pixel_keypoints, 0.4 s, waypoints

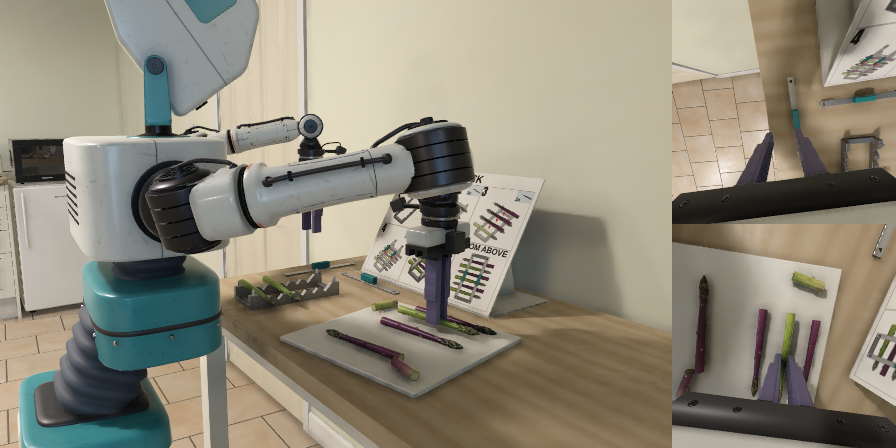R 181 165 1016, 0 98 18, 72 -12 68, 11. L -64 7 1473, 0 98 18, 55 15 -82, 39. Base. Camera 376, 0 -98 -18

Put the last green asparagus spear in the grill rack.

R601511495595612497603607493 L475434500
